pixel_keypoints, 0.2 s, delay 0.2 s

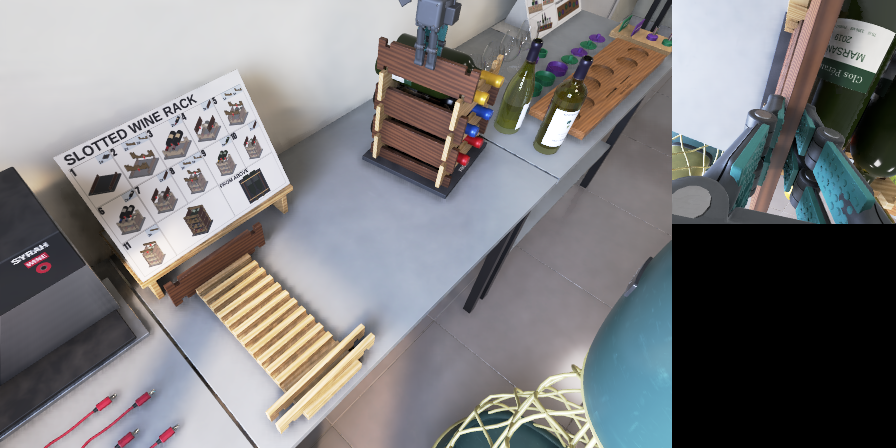R 213 -386 1014, 1 63 78, 59 -63 50, 12. Base. Camera 1708, 0 -63 -77

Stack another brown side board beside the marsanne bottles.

R598179508588259510591254505 B500500500
